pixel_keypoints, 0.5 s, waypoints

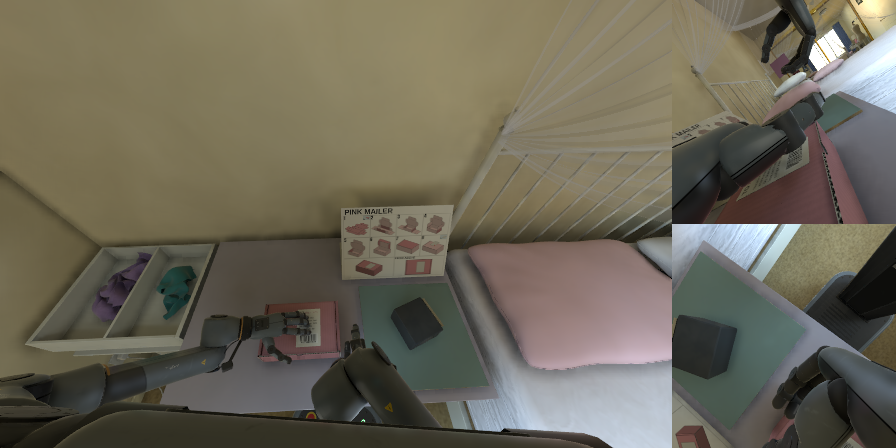R 57 299 576, 10 -37 92, 18 92 35, 31, tips 15 13 124, 25 61 125, 6 60 124, -14 62 121. L -142 356 715, 46 54 70, -86 48 20, 21, tips 101 -69 63, 29 -106 123, 6 -107 125, -18 -107 121. Base. Head 3 48. Camera 1597, 0 -67 -74

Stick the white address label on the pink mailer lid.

R521745500520659498523685502t500500500i500500500r500501500 L429653507t500500500i500501501m500500500r500500499 E501500
